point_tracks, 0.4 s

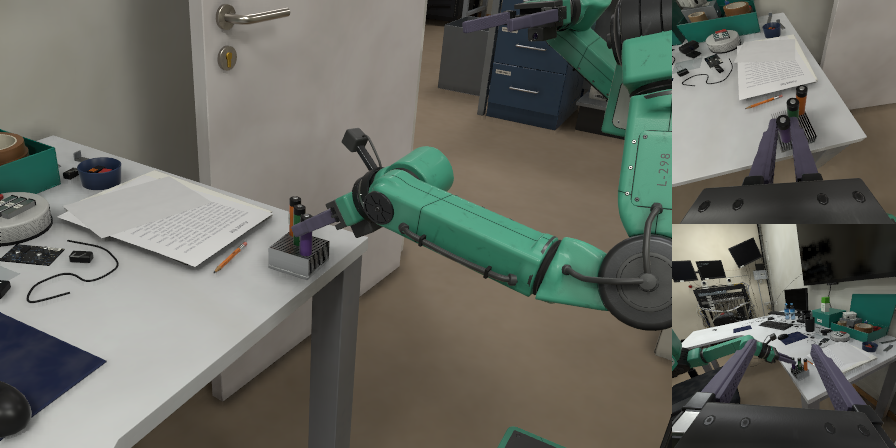R 239 -304 1035, -81 31 -50, -57 -20 80, 80. L -43 3 993, -64 25 73, 65 -33 68, 17. Camera 550, 4 -88 -47
0: (542.1, 12.5, 1.095)
1: (516.5, 23.3, 0.995)
2: (467.1, 25.5, 1.074)
10: (359.8, 202.5, 0.905)
11: (314.1, 221.0, 1.005)
12: (297.1, 229.3, 0.980)

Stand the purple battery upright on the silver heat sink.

0: (542.0, 12.6, 1.095)
1: (516.3, 23.4, 0.995)
2: (467.0, 25.5, 1.074)
10: (360.0, 202.3, 0.906)
11: (319.7, 219.0, 1.014)
12: (291.7, 232.6, 0.972)
